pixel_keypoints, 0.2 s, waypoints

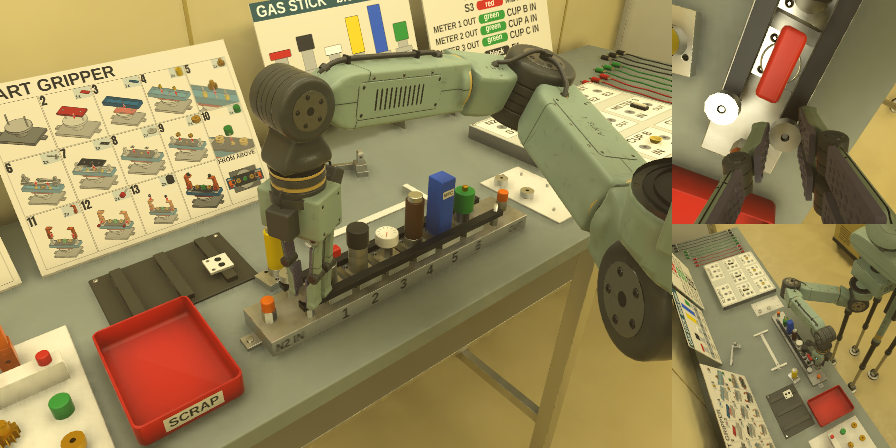R -37 78 702, 4 83 55, 86 25 -44, 22. Base. Camera 526, -4 -84 -55

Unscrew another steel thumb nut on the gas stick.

R464470500458590487483590512 B500500500
